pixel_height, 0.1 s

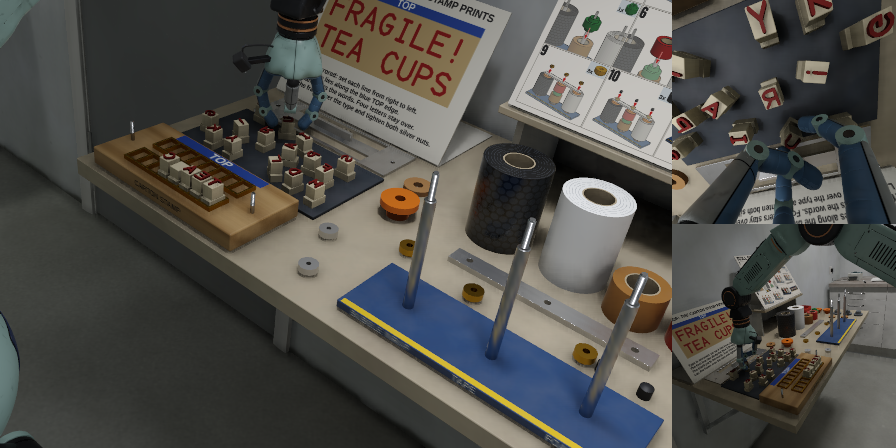R -15 553 1095, -1 100 0, -4 0 100, 39, tips 0 28 102, 24 13 147, -23 13 147. Base. Camera 589, 6 56 83, 99 -11 0

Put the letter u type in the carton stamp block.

R287122036500500500488i491495500m508496500
